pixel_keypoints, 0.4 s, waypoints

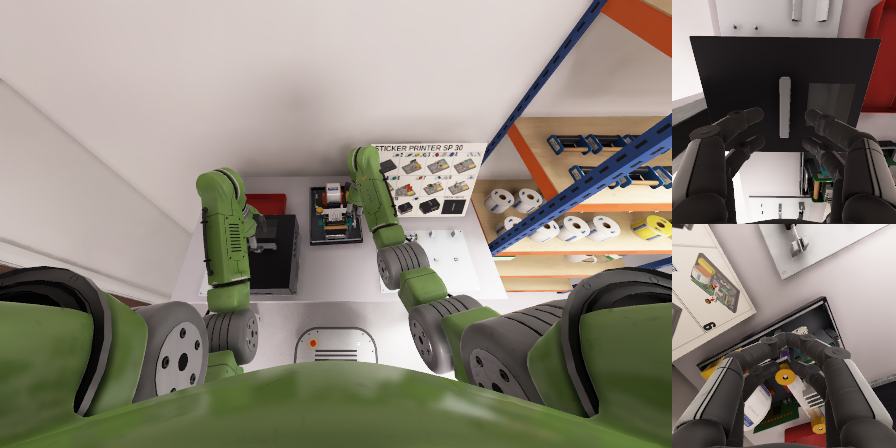R 80 -51 852, 0 50 86, -39 79 -46, 0, tips 18 -1 146, 18 6 145, -18 13 144, -18 -13 144. L -253 46 711, 0 50 87, 0 -87 50, 46, tips 18 31 147, 18 -31 146, -18 -31 147, -18 31 146. Base. Head 0 60. Camera 821, 0 -50 -87

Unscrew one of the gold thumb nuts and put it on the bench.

R522446503519473503518479502t500514493i500480489m500482492r500517492 L406491502422505505417536498t500500500i500499500m500499500r500500500 B500500500
